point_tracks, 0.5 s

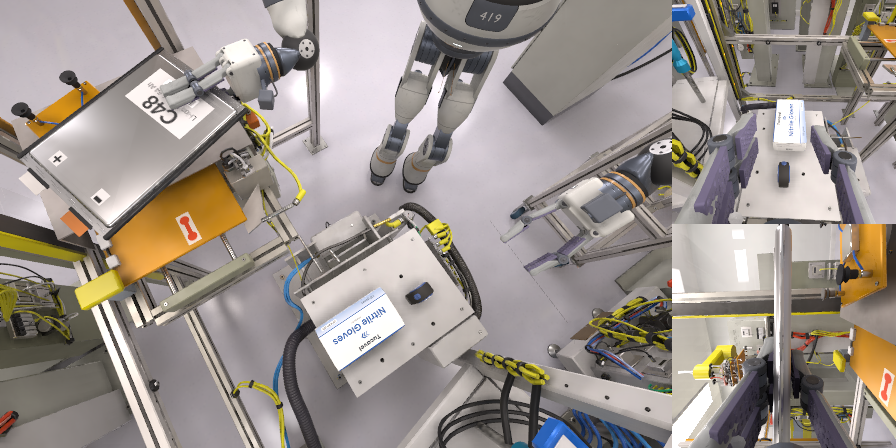R -261 -206 498, -85 48 -21, -4 33 94, 11. L 328 46 525, -73 60 32, -57 -80 21, 54. Camera 899, 5 -29 -96
0: (244.0, 71.5, 0.523)
1: (173.5, 91.8, 0.484)
2: (181.9, 105.2, 0.513)
10: (591.9, 206.6, 0.486)
11: (508.2, 232.3, 0.532)
12: (537.7, 266.7, 0.517)

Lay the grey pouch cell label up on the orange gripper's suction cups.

0: (197.8, 68.9, 0.554)
1: (125.2, 74.3, 0.527)
2: (131.6, 83.1, 0.546)
10: (592.5, 206.2, 0.485)
11: (508.7, 232.0, 0.532)
12: (538.3, 266.5, 0.516)
